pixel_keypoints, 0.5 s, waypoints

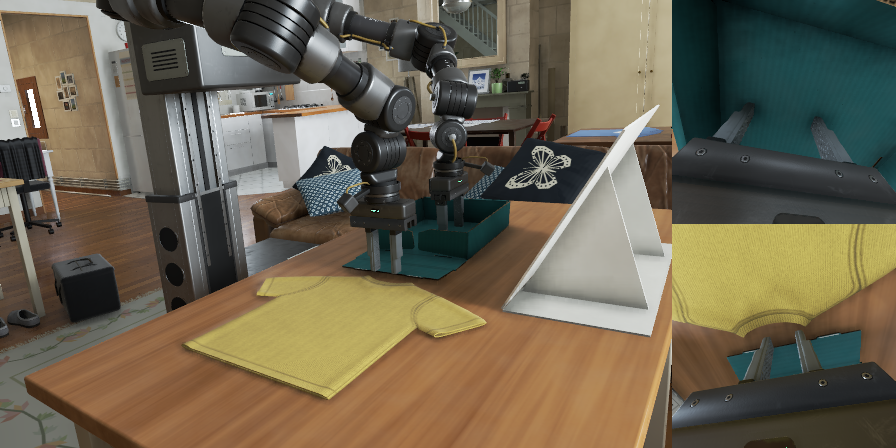R 90 74 953, 8 97 24, -82 -7 56, 32. L 267 5 1208, 9 97 24, -57 25 -79, 80. Base. Camera 338, -8 -97 -24

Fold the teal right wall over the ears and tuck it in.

R547474507564572507539567506 L612434503605519501623501505 B500500500
